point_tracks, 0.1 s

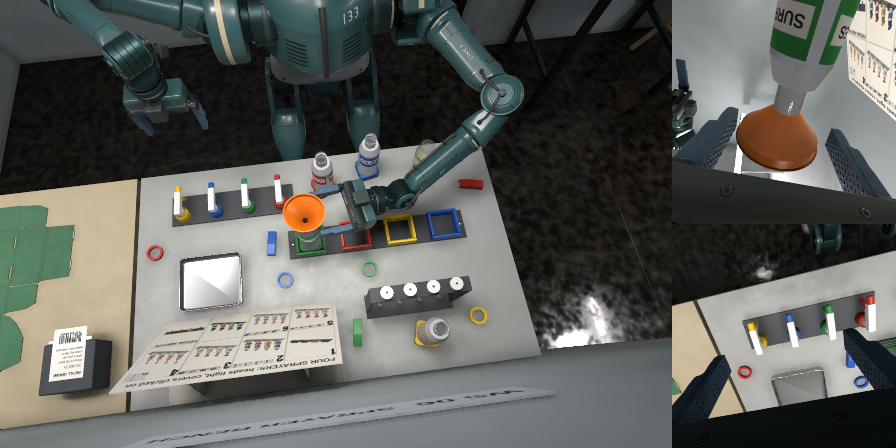R -351 -215 865, 1 34 94, 99 -12 3, 110. L -39 -23 894, -94 23 -25, 30 90 -33, 86. Base. Camera 1021, -1 -34 -94
0: (150.6, 89.0, 0.753)
1: (145.7, 128.6, 0.863)
2: (205.1, 121.7, 0.867)
10: (366.5, 201.8, 0.924)
11: (324.6, 234.1, 0.877)
12: (311.2, 192.6, 0.911)
base: (0.000, 0.000, 0.000)

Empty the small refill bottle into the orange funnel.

10: (378.4, 197.3, 0.922)
11: (337.1, 229.3, 0.874)
12: (323.1, 188.6, 0.912)
